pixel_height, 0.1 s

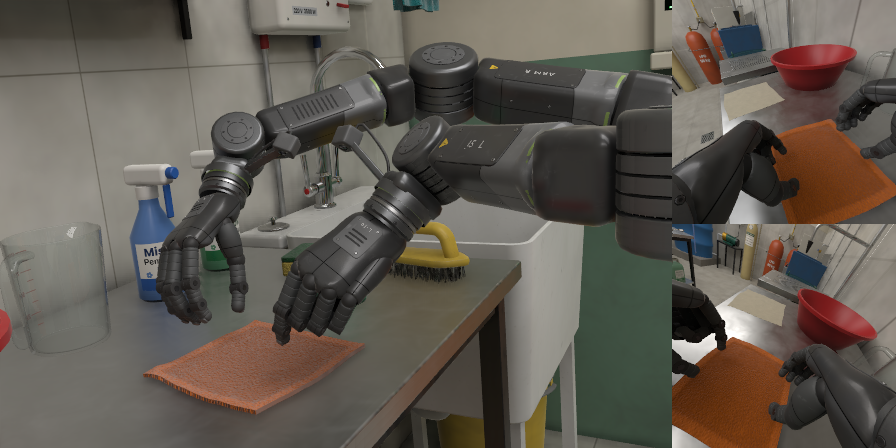R -161 245 755, 14 96 -25, -62 -11 -78, 40, tips 15 19 125, 21 74 125, 4 74 126, -12 75 122, -27 77 109. L -59 249 676, -41 87 29, 63 3 78, 24, tips 15 -20 124, 15 -74 125, 6 -43 74, -10 -40 66, -22 -39 59. Camera 301, -2 21 98, 100 10 0

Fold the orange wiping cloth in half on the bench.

R219311050500500500501t500500500i500500501m500500500r500500500l500500500 L302329047500500501501t500500501i500500500m500500500r500500499l500500500
